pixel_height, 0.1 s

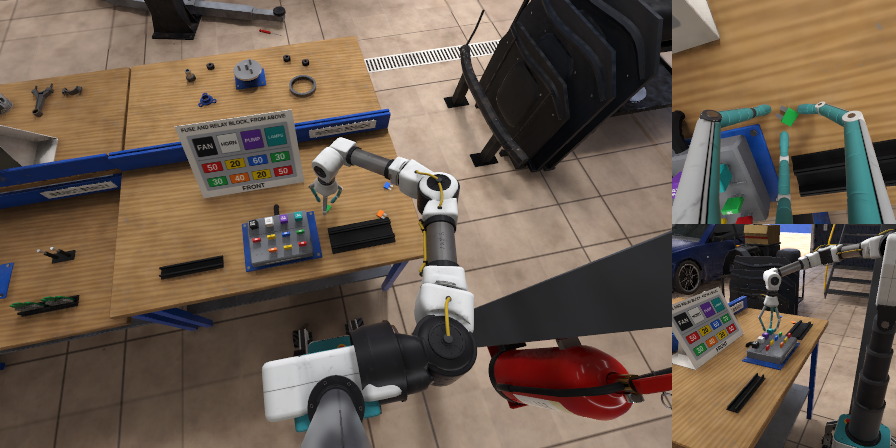R -44 1105 579, -5 100 4, 84 7 -54, 47, tips 0 -29 199, 26 15 200, -26 15 200. Base. Camera 1136, 0 91 41, 100 0 0

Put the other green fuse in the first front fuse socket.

R326202044519501529499t500500500i499499500m501499500 B500500500
